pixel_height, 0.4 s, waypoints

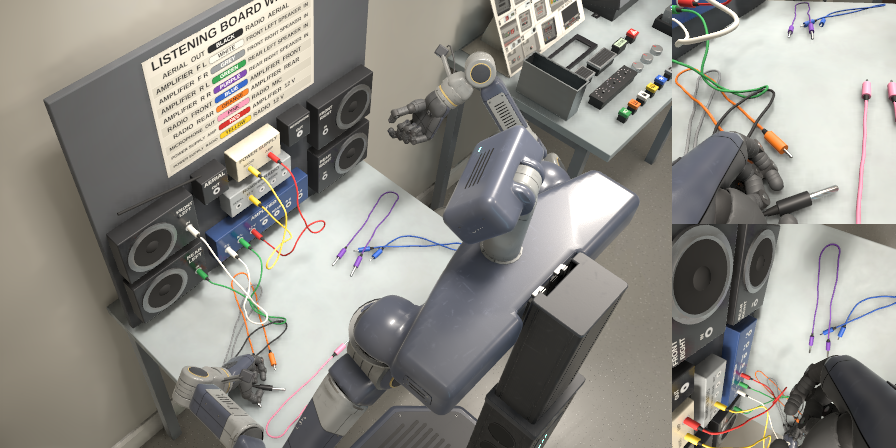R 139 1190 1209, -92 10 -39, 4 99 16, 12, tips 17 27 107, 17 66 108, 6 43 74, -10 40 66, -21 39 60. L -133 1570 759, 49 86 -12, -10 -8 -99, 12, tips 17 -28 106, 17 -67 108, 7 -43 74, -10 -40 66, -21 -39 59. Base. Camera 1571, 2 79 62, 100 -2 0

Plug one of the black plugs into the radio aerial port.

R386127380500500500499t500501501i500501500m500500500r500500499l499500499 L263388000499500500494t500496501i501505500m500500499r499499500l500500500 B500500500
